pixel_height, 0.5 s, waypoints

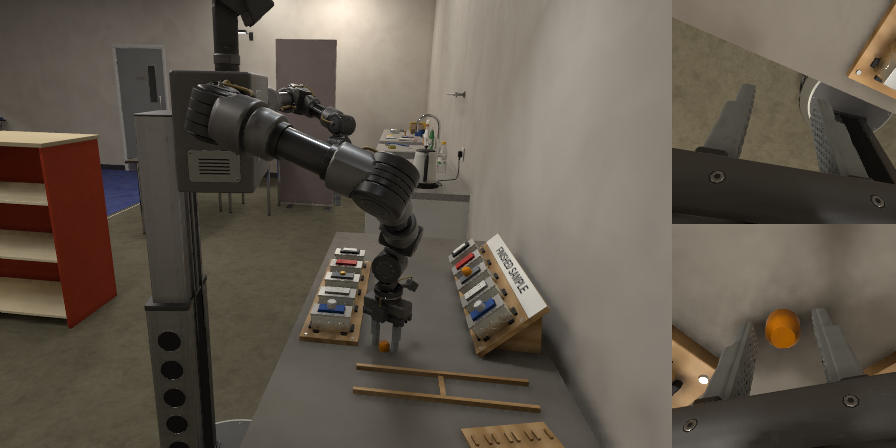R 136 600 983, 0 100 0, 80 0 -60, 44. L 15 414 1675, 0 100 0, 5 0 -100, 45. Base. Camera 619, 1 29 96, 100 -2 0

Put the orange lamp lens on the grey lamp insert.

R384342017500501500470 L336200205500500500500 B500500500
